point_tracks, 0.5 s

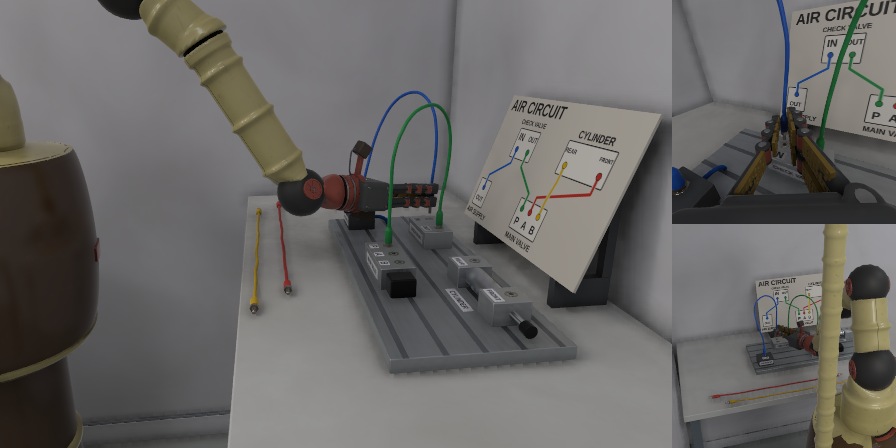R 175 -59 1060, 84 -2 54, 53 22 -82, 12. Camera 1138, 0 -96 -29
0: (375.0, 192.3, 0.995)
1: (418.7, 191.7, 1.073)
2: (429.2, 194.5, 1.047)

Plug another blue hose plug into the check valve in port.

0: (375.2, 199.1, 0.999)
1: (420.6, 198.5, 1.071)
2: (427.3, 200.4, 1.055)
